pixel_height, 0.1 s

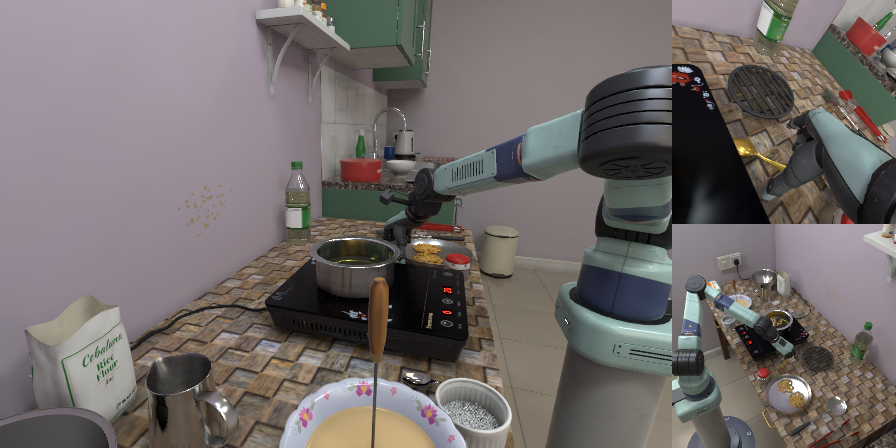R 149 323 835, -12 99 -4, -29 0 96, 70, tips 15 -11 123, 15 105 124, 7 44 75, -10 41 66, -22 39 60. Camera 380, 0 27 96, 100 0 0

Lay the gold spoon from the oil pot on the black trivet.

R391255057500500500497t500503500i500497500m500500500r500500500l500500500
